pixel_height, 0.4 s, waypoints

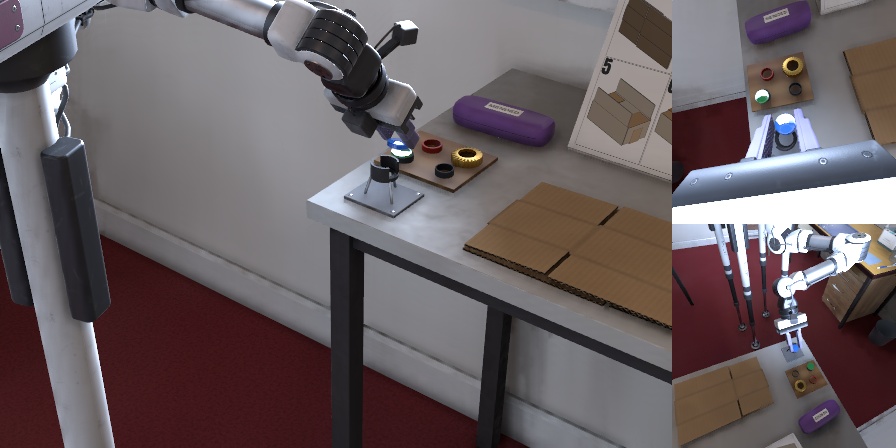R 79 694 1309, 38 78 49, 79 0 -61, 29. Base. Camera 785, 0 54 84, 100 1 0

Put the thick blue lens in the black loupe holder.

R384144081498502502494 B500500500
